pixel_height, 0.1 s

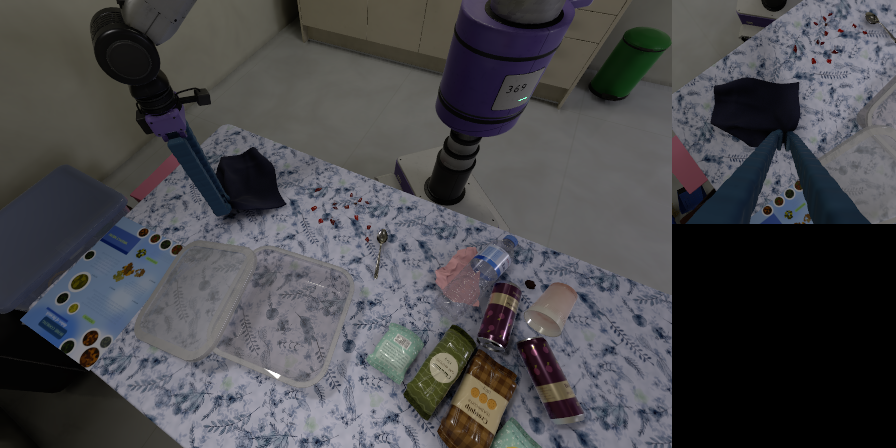R -344 659 490, -1 100 0, 31 0 -95, 4. Camera 720, -4 85 53, 100 5 0

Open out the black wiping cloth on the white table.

R207210059498508501502
